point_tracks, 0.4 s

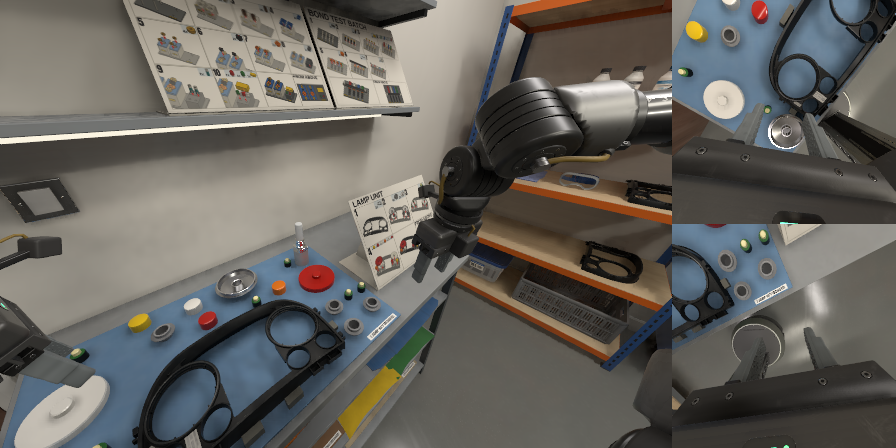R 188 92 448, -7 81 59, 88 -23 42, 54. L -348 180 289, 11 74 66, 89 22 -39, 54. Base. Head -19 29. Camera 540, 0 -87 -49
0: (451.3, 220.3, 0.378)
1: (415.4, 275.1, 0.433)
2: (441.5, 263.3, 0.464)
10: (-49.8, 320.6, 0.210)
11: (79.0, 376.4, 0.275)
12: (54.3, 349.8, 0.304)
base: (0.000, 0.000, 0.000)
head: (-0.326, 0.511)

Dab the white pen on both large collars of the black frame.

0: (451.0, 220.0, 0.379)
1: (415.3, 274.9, 0.433)
2: (441.1, 262.9, 0.465)
10: (-49.2, 320.4, 0.210)
11: (79.6, 376.1, 0.275)
12: (54.1, 349.9, 0.304)
base: (0.000, 0.000, 0.185)
